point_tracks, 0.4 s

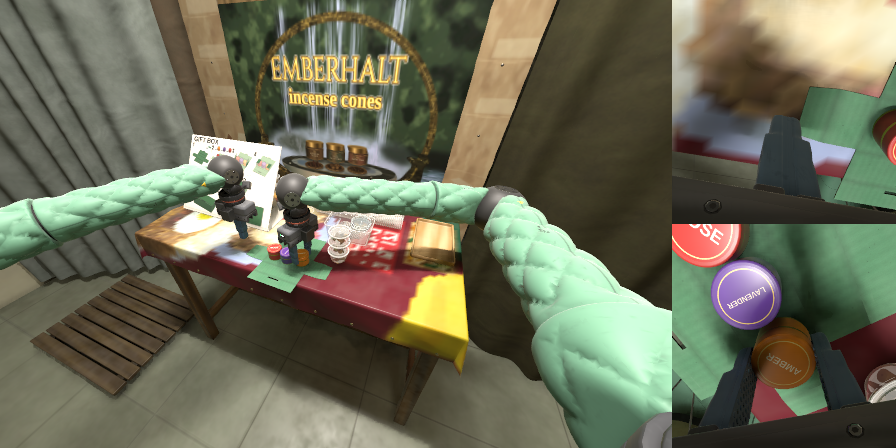R -101 92 693, 0 82 57, 61 -46 65, 42. L -293 33 746, 0 82 57, 92 22 -32, 0. Camera 511, 0 -82 -57
0: (296.7, 220.5, 0.625)
1: (292.9, 260.1, 0.673)
2: (307.8, 248.6, 0.714)
10: (233.2, 200.2, 0.678)
11: (245.1, 234.0, 0.743)
12: (240.1, 232.6, 0.750)

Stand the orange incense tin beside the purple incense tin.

0: (296.2, 224.0, 0.630)
1: (293.1, 262.3, 0.681)
2: (306.5, 251.8, 0.717)
10: (233.2, 200.1, 0.677)
11: (245.1, 234.0, 0.742)
12: (240.1, 232.5, 0.749)
